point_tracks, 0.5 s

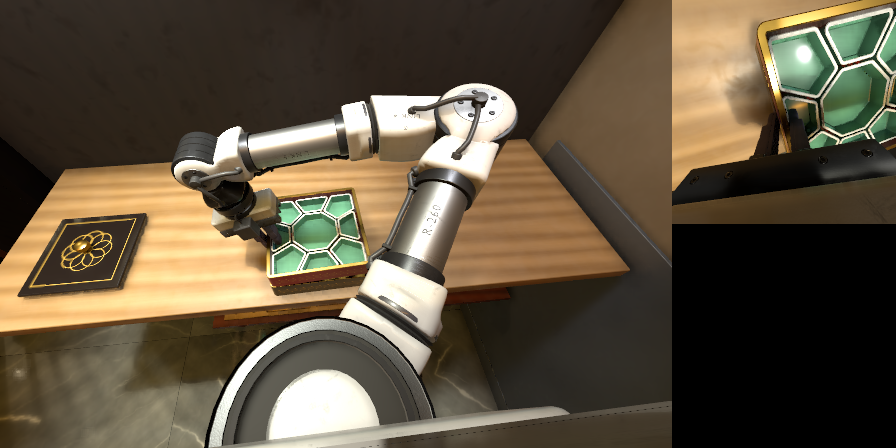R -134 33 573, 26 54 80, 96 -26 -13, 15. Base. Head -6 54. Camera 547, 0 -59 -81
0: (239.4, 204.3, 0.476)
1: (262.7, 240.9, 0.575)
2: (278.2, 236.5, 0.570)
base: (0.000, 0.000, 0.000)
head: (-0.104, 0.942)

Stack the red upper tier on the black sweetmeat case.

0: (239.1, 204.8, 0.474)
1: (264.8, 240.6, 0.572)
2: (273.8, 238.2, 0.570)
